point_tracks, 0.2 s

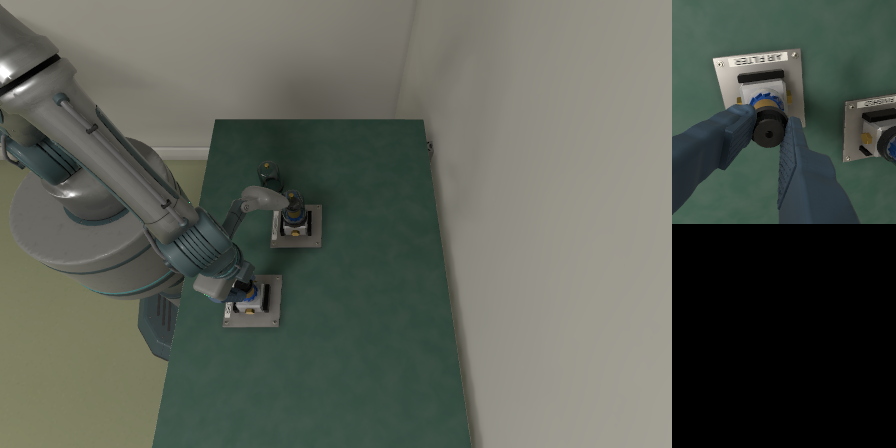R -182 108 758, 5 33 94, 38 -88 29, 26. Base. Camera 1695, 0 -47 -89
0: (224.8, 262.6, 0.645)
1: (239.1, 287.2, 0.752)
2: (249.5, 266.2, 0.765)
base: (0.000, 0.000, 0.000)

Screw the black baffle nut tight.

0: (223.2, 261.8, 0.646)
1: (238.4, 284.9, 0.753)
2: (254.2, 272.4, 0.759)
